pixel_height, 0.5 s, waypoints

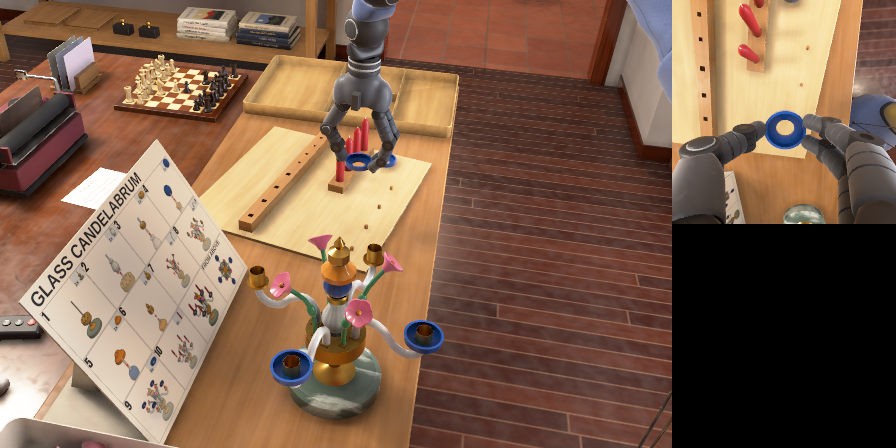R 65 699 1174, -1 100 0, 95 1 -32, 46, tips 0 -35 176, 15 33 178, -15 35 178. Base. Camera 861, 2 59 80, 100 -3 0

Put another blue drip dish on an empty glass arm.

R321177209499571498485t500510498i500492498m500492498 B500500500
